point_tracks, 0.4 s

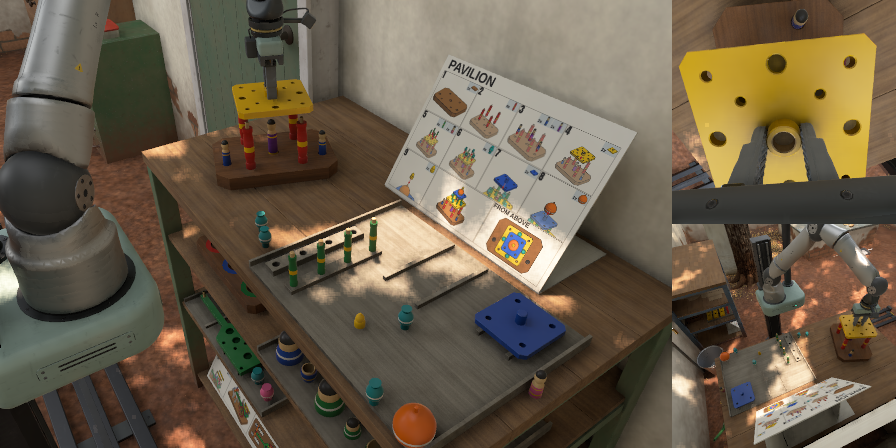R -140 -288 1229, 0 81 59, 23 57 -79, 30. Base. Camera 1533, 0 -81 -59
0: (265.9, 32.6, 1.158)
1: (268.1, 84.5, 1.248)
2: (271.3, 93.4, 1.209)
base: (0.000, 0.000, 0.000)

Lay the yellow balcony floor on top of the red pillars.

0: (264.7, 36.6, 1.162)
1: (267.4, 88.8, 1.248)
2: (269.8, 96.1, 1.217)
